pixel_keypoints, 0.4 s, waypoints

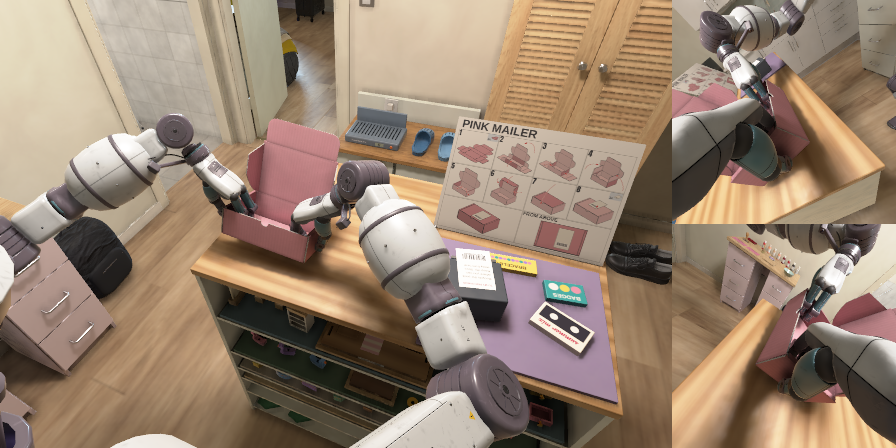R -54 53 974, 2 73 68, -91 -28 32, 16, tips 18 49 153, 29 84 152, 6 86 152. L -269 -16 1021, 4 73 68, -93 -23 30, 14, tips 22 -46 152, 29 -81 153, 6 -81 154. Base. Camera 1649, -3 -73 -68

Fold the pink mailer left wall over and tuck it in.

R472452462479512469470508463t502507498i500501501m500495500 L385422482392477481399480485t500494498i500503500m500503500 B500500500
